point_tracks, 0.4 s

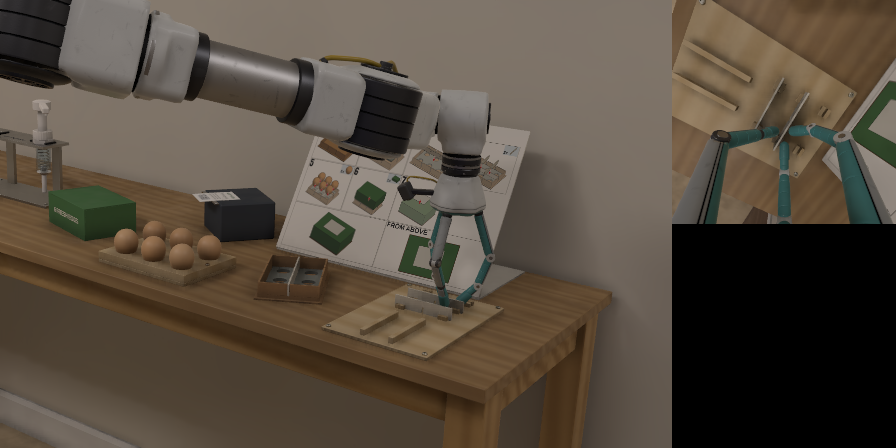R 181 117 1567, -5 96 27, 56 -20 81, 18, tips 0 -15 199, 13 8 199, -13 8 199. Base. Camera 553, 5 -96 -27
0: (455.0, 224.3, 1.534)
1: (443.3, 300.1, 1.551)
2: (454.3, 293.9, 1.582)
3: (0.000, -0.015, 0.199)
4: (0.013, 0.008, 0.199)
5: (-0.013, 0.008, 0.199)
base: (0.000, 0.000, 0.000)

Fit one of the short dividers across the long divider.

0: (455.0, 224.2, 1.534)
1: (445.2, 299.1, 1.556)
2: (452.5, 294.9, 1.577)
3: (0.000, -0.008, 0.199)
4: (0.007, 0.004, 0.199)
5: (-0.008, 0.005, 0.199)
